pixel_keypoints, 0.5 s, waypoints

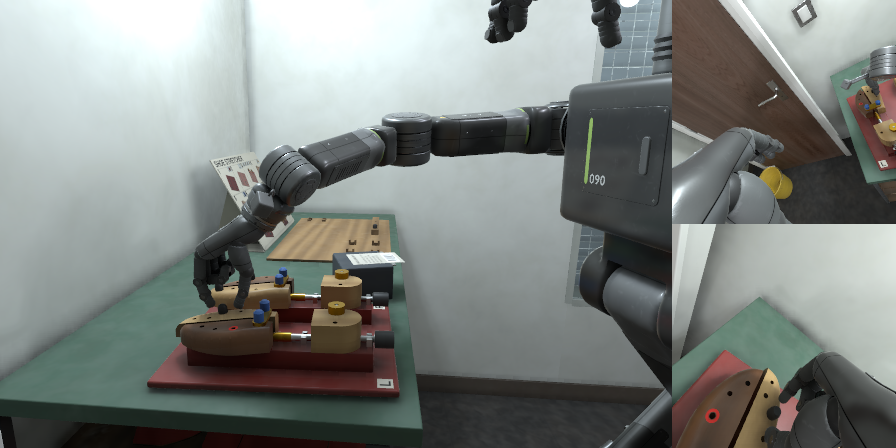R -177 118 689, -2 98 22, -100 -3 6, 18, tips 15 23 124, 15 67 126, 6 44 71, -10 40 65, -22 40 57. L 197 -173 394, 0 98 22, 97 -5 24, 96, tips 15 12 123, 21 -106 124, 4 -106 125, -13 -107 122, -28 -104 102. Base. Camera 361, 0 -98 -22

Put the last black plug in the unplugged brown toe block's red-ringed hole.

R411445592423549589403548588t500504500i500500500m500500502r500500501l501500502 L734079502 B500500500
